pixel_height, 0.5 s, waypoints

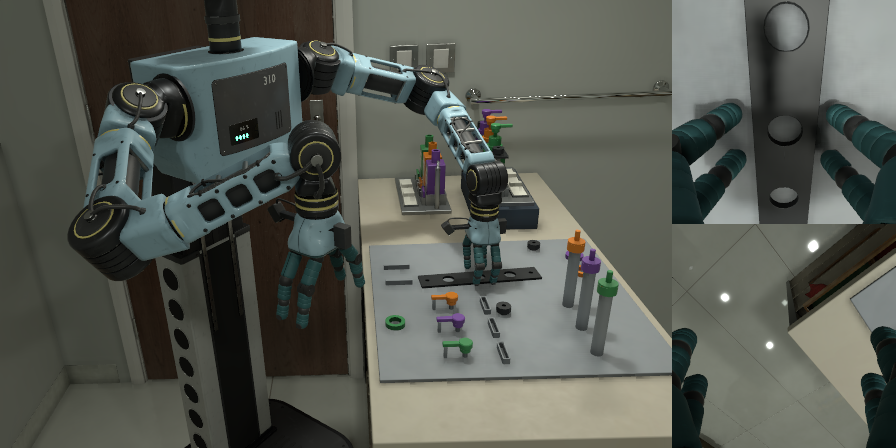R -41 472 766, 0 100 0, 63 0 78, 112, tips 19 -66 131, 19 66 131, -19 66 131, -19 -66 131. L 292 691 1195, -1 100 0, -8 0 100, 55, tips 18 36 131, 19 -36 131, -19 -36 131, -19 35 131. Base. Camera 720, -2 43 90, 100 4 0

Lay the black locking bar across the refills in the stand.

L479272023t500500500i500500500m500500500r500500500 B500500500
